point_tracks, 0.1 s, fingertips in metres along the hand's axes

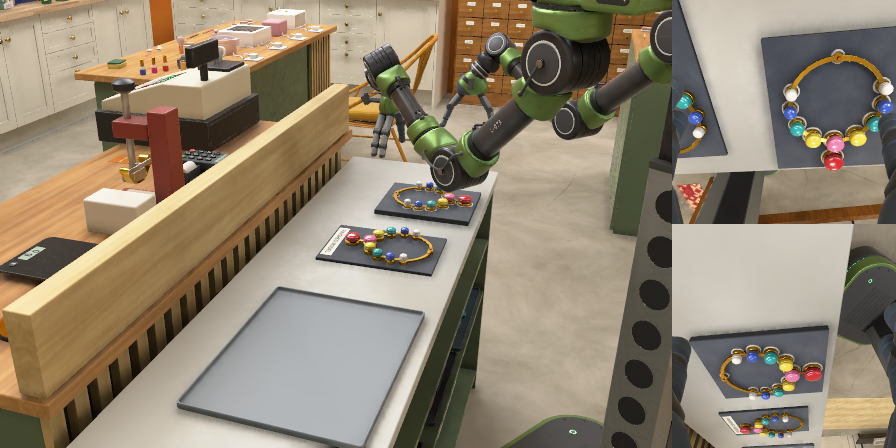R 392 -295 2174, -8 98 17, 95 13 -30, 126, tips 0 -75 146, 12 74 147, -12 74 147. L 144 -210 1934, -1 92 39, 48 -33 81, 126, tips 0 75 145, 12 -74 147, -12 -74 146. Base. Camera 1608, 0 -91 -41
0: (471.6, 82.5, 2.154)
1: (442.7, 121.4, 2.195)
2: (491.9, 125.8, 2.152)
3 thumb: (0.000, -0.075, 0.146)
4 index: (0.012, 0.074, 0.147)
5 middle: (-0.012, 0.074, 0.147)
10: (391.5, 98.5, 1.887)
11: (400.9, 136.8, 1.993)
12: (377.5, 150.4, 1.875)
13 thumb: (0.000, 0.075, 0.145)
14 index: (0.012, -0.074, 0.147)
15 middle: (-0.012, -0.074, 0.146)
base: (0.000, 0.000, 0.000)

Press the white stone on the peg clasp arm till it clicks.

done
